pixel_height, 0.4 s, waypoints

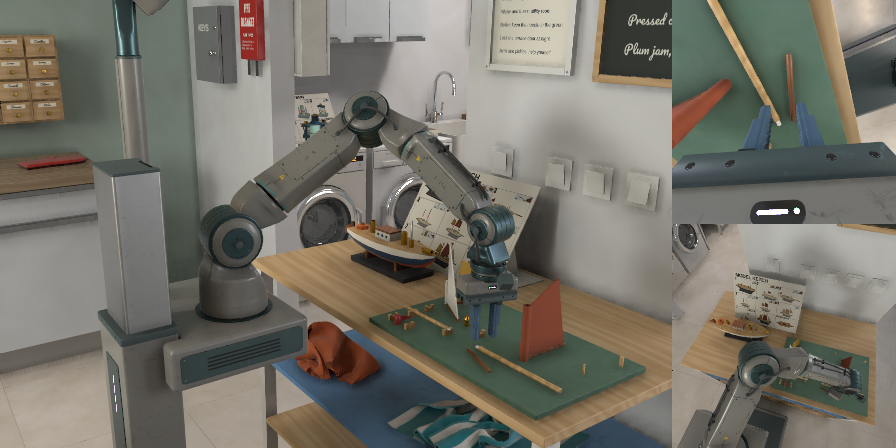R 294 596 1265, 0 100 2, -97 0 -25, 28. Camera 671, 0 28 96, 100 0 0

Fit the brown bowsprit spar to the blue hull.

R477355025498501500500
